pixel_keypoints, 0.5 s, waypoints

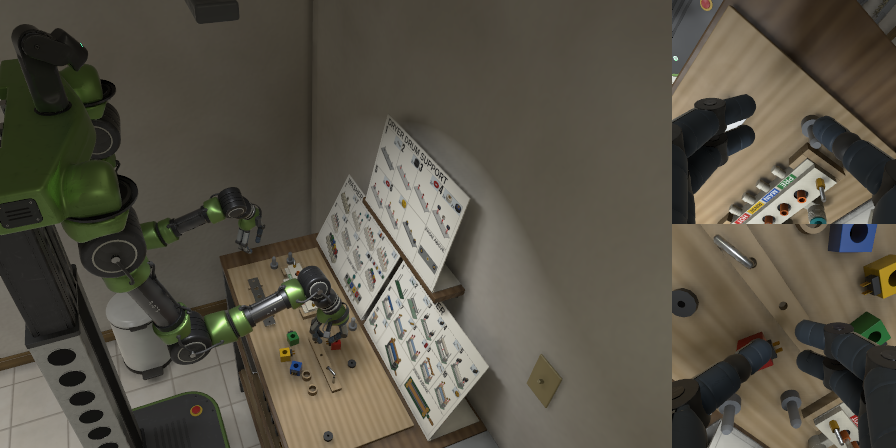R -29 332 1541, -18 72 67, -98 -22 -2, 16, tips 0 -17 145, 12 16 147, -12 16 147. L -287 68 1806, -3 77 64, 54 -53 65, 39, tips 0 29 146, 12 -27 146, -12 -27 146. Base. Camera 1353, 4 -76 -65

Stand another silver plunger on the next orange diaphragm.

R500661487499701485487697486t500501500i500500500m500500500 L413488500422520502409536498t500500500i500500500m500500500 B500500500
